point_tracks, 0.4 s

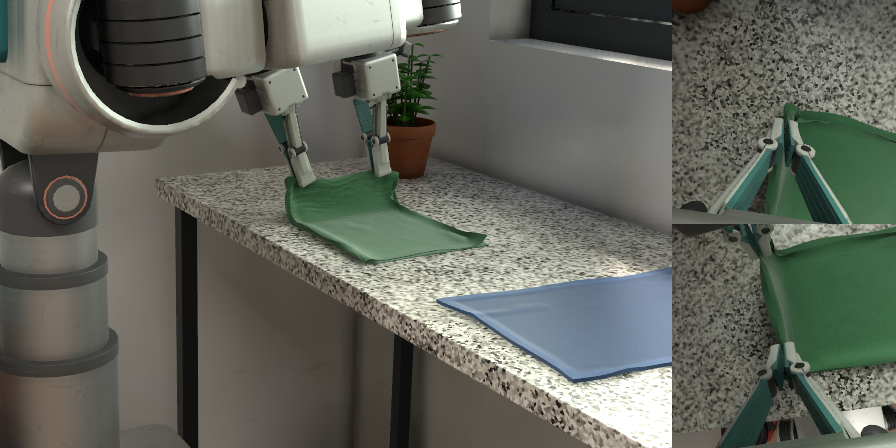R -51 -76 1685, 29 85 44, 53 24 -81, 3. L 68 -93 1764, 15 92 37, 53 24 -81, 3. Camera 443, 3 -96 -26
0: (275.6, 101.4, 1.632)
1: (297.0, 171.2, 1.694)
2: (304.7, 174.4, 1.676)
10: (367.1, 90.6, 1.720)
11: (382.2, 165.2, 1.755)
12: (373.9, 162.4, 1.774)

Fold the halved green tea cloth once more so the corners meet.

0: (302.5, 61.3, 1.553)
1: (324.3, 136.3, 1.615)
2: (331.9, 138.7, 1.598)
10: (397.3, 51.8, 1.642)
11: (411.7, 130.5, 1.678)
12: (403.7, 128.3, 1.694)
